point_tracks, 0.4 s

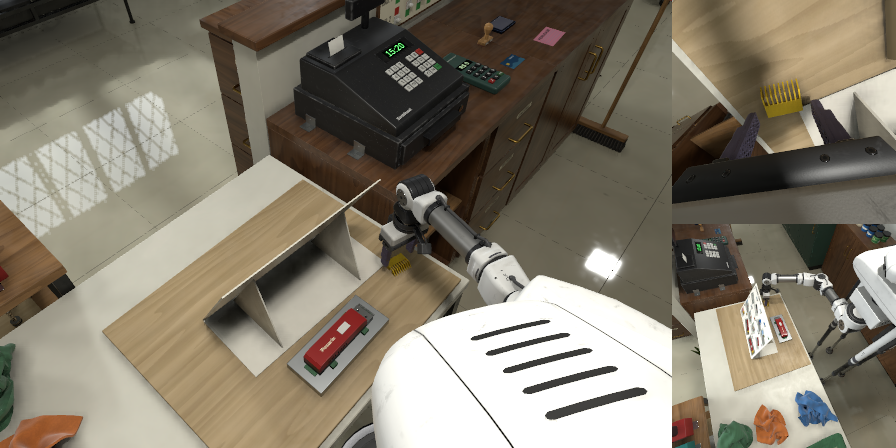R 151 74 1195, -7 62 78, -83 40 -39, 68. Base. Camera 1004, 0 -66 -75
0: (405.6, 222.4, 1.102)
1: (410.6, 245.5, 1.213)
2: (382.6, 260.7, 1.178)
base: (0.000, 0.000, 0.000)

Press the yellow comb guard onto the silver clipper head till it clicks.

0: (405.5, 223.2, 1.105)
1: (410.6, 246.2, 1.216)
2: (382.6, 261.3, 1.181)
